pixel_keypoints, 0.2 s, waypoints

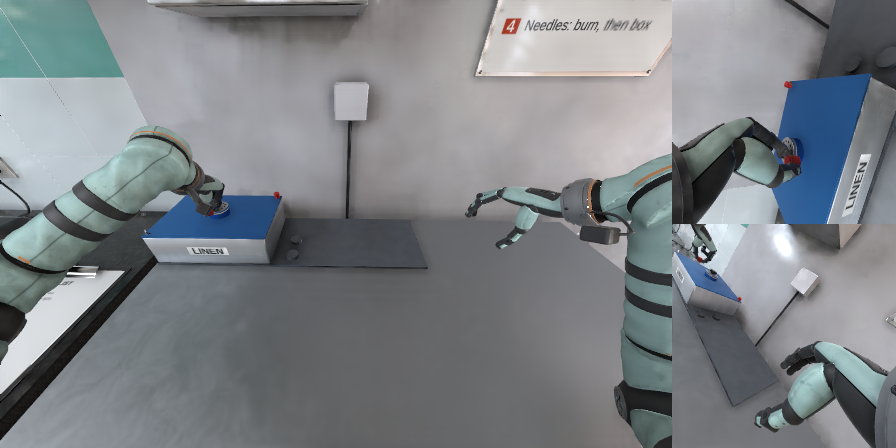R 280 6 417, -25 63 74, -39 -76 51, 62, tips 13 2 105, 18 77 105, 3 77 105. L -295 -34 520, -41 64 65, -28 59 -76, 2, tips 15 -30 104, 15 -51 106, 5 -38 53. Base. Head 1 27. Camera 447, 0 -79 -61

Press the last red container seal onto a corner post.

R710428501667532497632478504t500500499m500501500 L354418480353483491358477481t502483493i502518493m500500500 B500499500 E501500
